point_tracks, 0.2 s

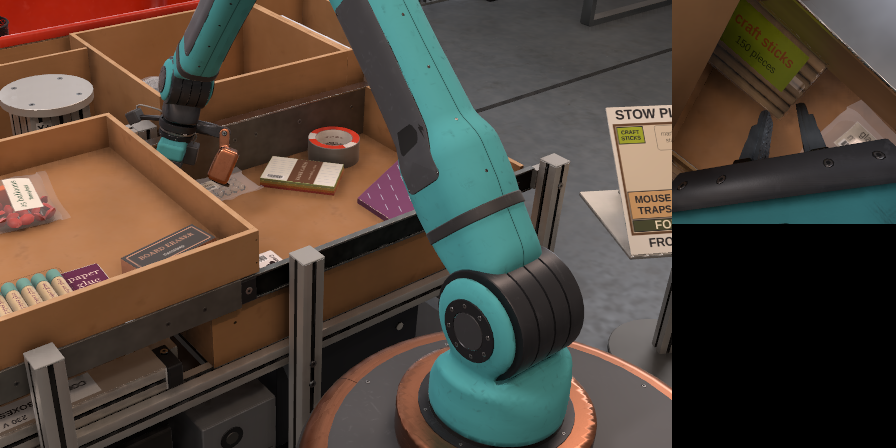R -322 -54 1715, -25 89 39, 0 -40 91, 30. Base. Camera 891, 3 -86 -52
0: (174.9, 135.2, 1.668)
1: (160.9, 199.5, 1.692)
2: (165.4, 189.4, 1.738)
base: (0.000, 0.000, 0.000)

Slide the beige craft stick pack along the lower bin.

0: (183.9, 132.2, 1.671)
1: (170.1, 196.4, 1.696)
2: (174.5, 186.3, 1.742)
